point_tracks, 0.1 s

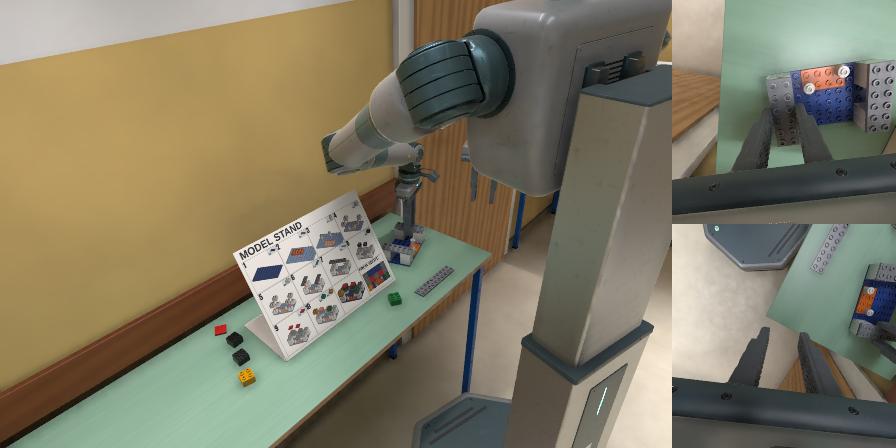R 433 -78 1302, 8 85 52, -89 -17 41, 39. L 246 3 1480, 9 85 52, -44 50 -75, 31. Base. Camera 853, -8 -85 -52
0: (485.4, 158.8, 1.239)
1: (492.1, 197.9, 1.289)
2: (471.3, 195.1, 1.314)
10: (408.4, 192.2, 1.418)
11: (406.0, 227.8, 1.461)
12: (410.8, 220.2, 1.499)
base: (0.000, 0.000, 0.000)

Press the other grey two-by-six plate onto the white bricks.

0: (485.5, 158.8, 1.239)
1: (492.0, 197.9, 1.289)
2: (471.4, 195.1, 1.314)
10: (408.6, 194.6, 1.423)
11: (407.7, 227.6, 1.478)
12: (409.6, 224.6, 1.493)
